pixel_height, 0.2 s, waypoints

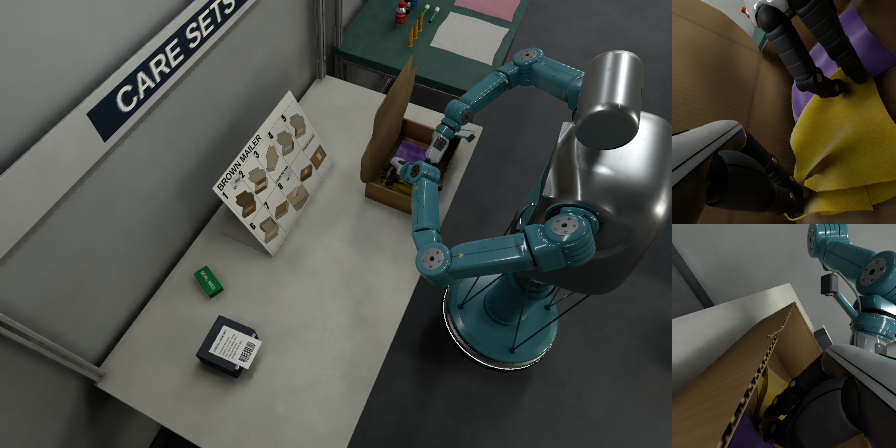R 293 1195 945, -37 93 -7, -42 -23 -88, 0, tips 13 36 125, 22 50 126, 1 52 126. L 174 1187 897, -40 92 2, 16 9 -98, 0, tips 14 -41 126, 21 -50 125, 4 -52 128. Base. Camera 1228, 0 85 52, 100 0 0

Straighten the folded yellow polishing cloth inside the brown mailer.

R421171032500500499499t506536483i496476488m504487493 L387181039499502497500t503474491i499512495m501511495
